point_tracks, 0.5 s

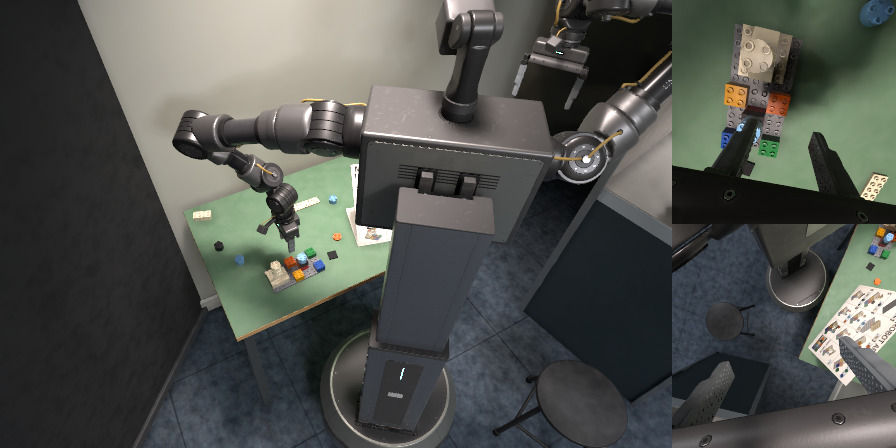R 484 -300 1052, -11 78 61, -89 -35 29, 110. L -161 60 1482, -1 65 76, -49 -67 56, 54. Base. Camera 2022, 1 -65 -76
0: (562.3, 43.1, 0.978)
1: (569.7, 103.1, 1.033)
2: (513.1, 88.4, 1.070)
10: (283.5, 217.3, 1.390)
11: (281.6, 233.5, 1.503)
12: (291.2, 249.0, 1.461)
base: (0.000, 0.000, 0.000)

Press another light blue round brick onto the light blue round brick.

0: (562.3, 43.0, 0.979)
1: (569.7, 103.0, 1.033)
2: (513.1, 88.3, 1.071)
10: (303.3, 195.4, 1.477)
11: (300.4, 212.3, 1.590)
12: (309.4, 226.4, 1.547)
